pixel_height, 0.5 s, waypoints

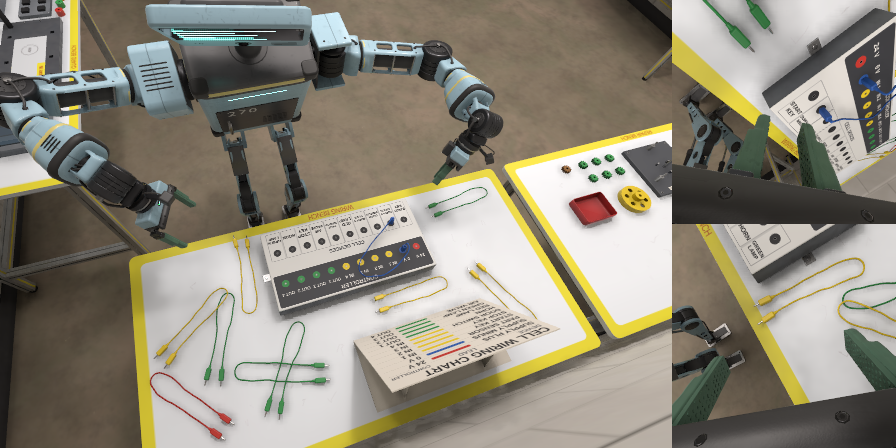R -336 842 430, 47 88 0, 0 0 -100, 110. L 380 892 642, -40 87 -29, -38 -44 -81, 28. Base. Camera 1056, 6 88 46, 100 -7 0

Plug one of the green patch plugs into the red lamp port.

R185222213 L446182127532454542500 B500500500
